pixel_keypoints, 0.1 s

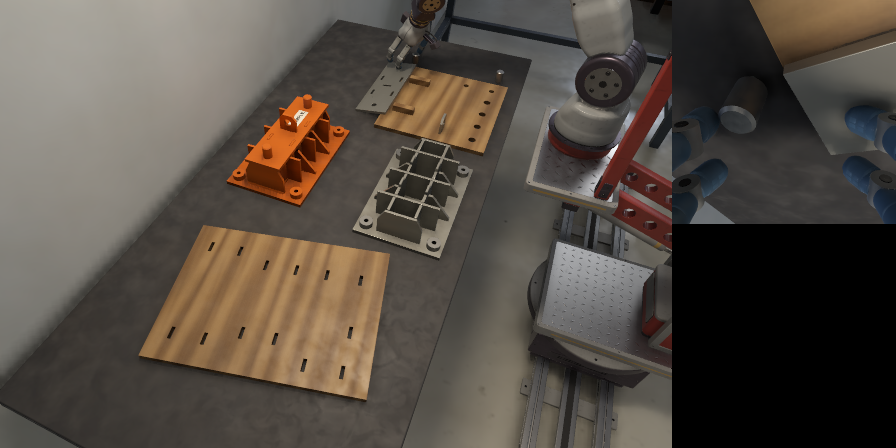R 216 -526 1522, -12 31 94, -72 62 -30, 74, tips 19 -46 147, 18 45 146, -18 46 147, -18 -46 147. Base. Camera 840, 0 -66 -75

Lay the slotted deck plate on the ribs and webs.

R574206504576233504554259503i500502500m500500500r500500500 B500500500
